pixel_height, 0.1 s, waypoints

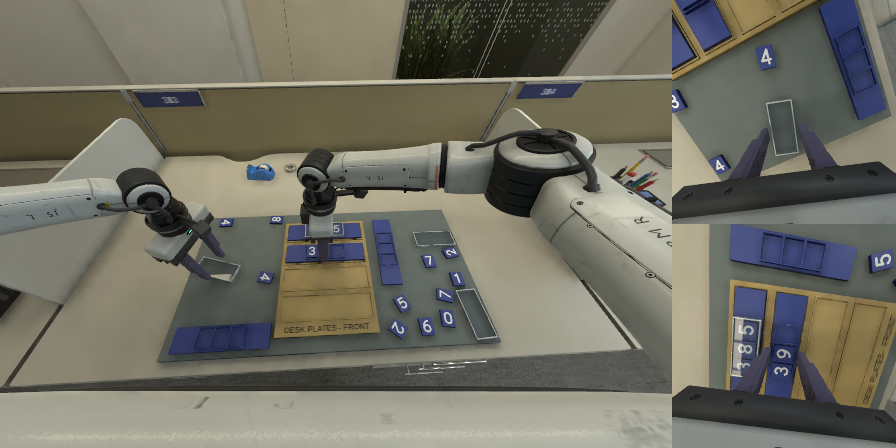R -32 518 323, 0 100 0, 4 0 -100, 49. L -320 520 274, 0 100 0, -25 0 -97, 55. Base. Head 0 52. Camera 572, 0 79 61, 100 0 0

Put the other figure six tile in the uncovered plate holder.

R328248068500500500495 L211263053 B500500500 E496496
